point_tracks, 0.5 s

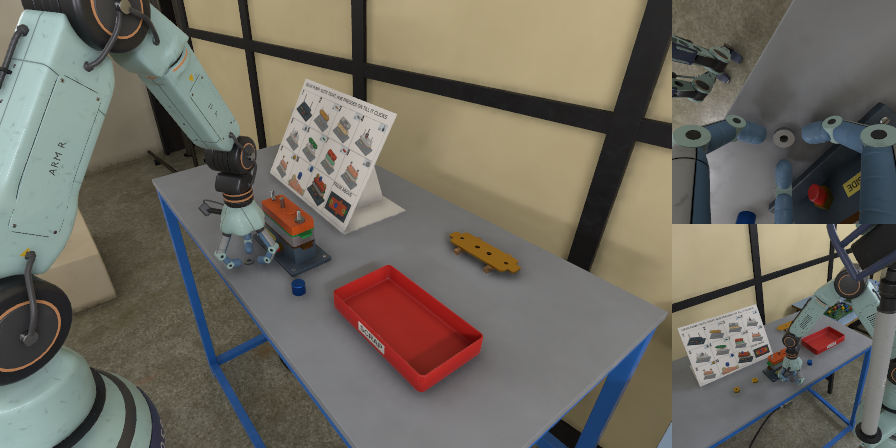R -191 79 941, 3 84 54, 76 -37 53, 40, tips 0 -27 132, 24 14 133, -25 14 133. Base. Camera 568, -4 -84 -53
0: (240.5, 212.4, 0.877)
1: (236.5, 264.7, 0.925)
2: (260.2, 253.5, 0.957)
3: (0.000, -0.027, 0.132)
4: (0.024, 0.014, 0.133)
5: (-0.025, 0.014, 0.133)
base: (0.000, 0.000, 0.000)

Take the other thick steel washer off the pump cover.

0: (247.5, 171.7, 0.827)
1: (245.4, 227.8, 0.879)
2: (265.6, 219.7, 0.903)
3: (0.000, -0.024, 0.131)
4: (0.019, 0.011, 0.131)
5: (-0.019, 0.011, 0.131)
